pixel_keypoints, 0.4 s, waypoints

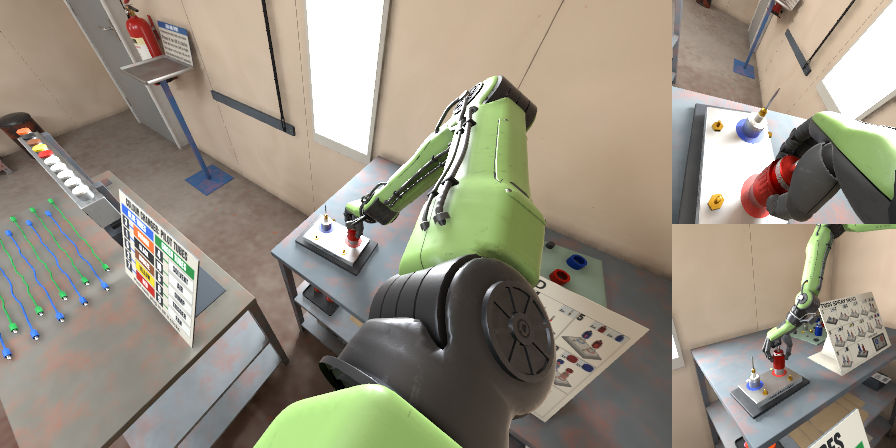R 58 14 831, 0 64 77, -35 -72 60, 37, tips 14 20 124, 24 71 125, 6 72 125, -11 43 56. Base. Head -52 50. Camera 1586, 0 -64 -77

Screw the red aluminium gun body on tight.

R519466501522517497513495504t500496500i500504500m500504500r500500500 B500500501
